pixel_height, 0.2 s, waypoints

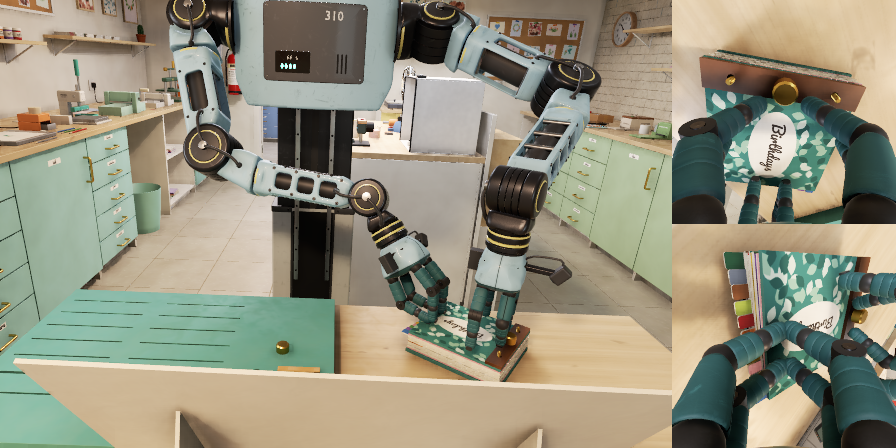R 181 391 685, 51 77 -39, 61 -64 -46, 0, tips 18 -3 129, 19 6 131, -19 6 132, -19 -3 130. L 259 381 623, -1 100 0, -48 0 -88, 26, tips 19 21 131, 19 -21 132, -19 -56 131, -19 56 131. Base. Camera 441, 1 33 94, 100 -4 0

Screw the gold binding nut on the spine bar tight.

R431314043501500501501t500521487i500466476m500464474r500532476 L490326061500500500499i500501501m500500500r500500500
